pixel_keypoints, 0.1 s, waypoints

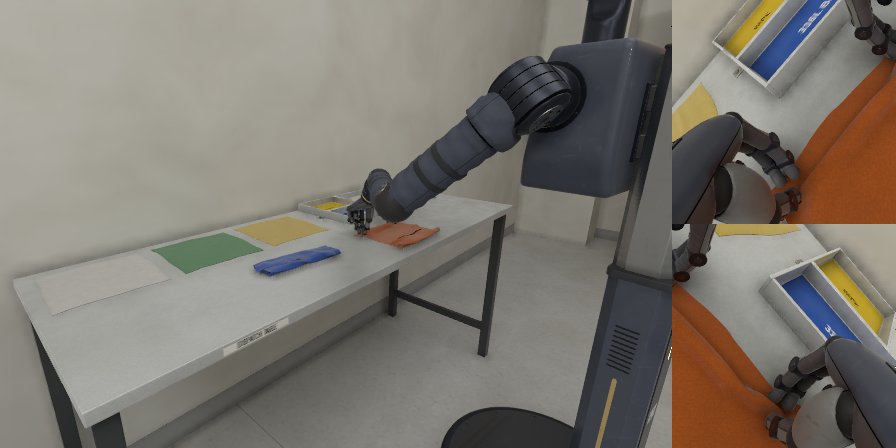R 214 -15 1428, 0 96 29, -90 -13 43, 8, tips 15 35 124, 23 57 125, 6 58 125, -10 41 62, -21 40 56. L 94 23 1302, 0 96 29, 49 25 -83, 5, tips 15 -37 124, 24 -57 125, 6 -58 124, -10 -41 63, -22 -39 57. Base. Camera 1211, 0 -96 -29

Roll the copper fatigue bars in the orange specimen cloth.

R556448501557494503553493499t500507499i500498500m500497500r500500500l501500501 L526458503529511495523508502t500506501i500495501m500495501r500500501l500500502 B501500500
